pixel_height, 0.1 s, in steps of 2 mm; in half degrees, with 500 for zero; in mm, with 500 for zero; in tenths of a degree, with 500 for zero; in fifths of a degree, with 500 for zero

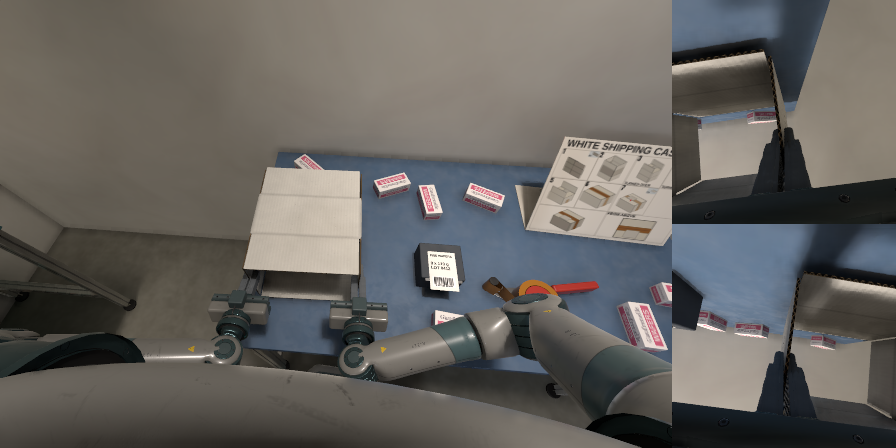R 59 737 316, 5 34 94, -100 0 6, 3. L -214 738 331, 5 35 94, -100 0 5, 3. Base. Head 8 58. Camera 1626, 0 85 53, 100 0 0

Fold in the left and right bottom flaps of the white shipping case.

R358267447497499500497 L256262447498500500497
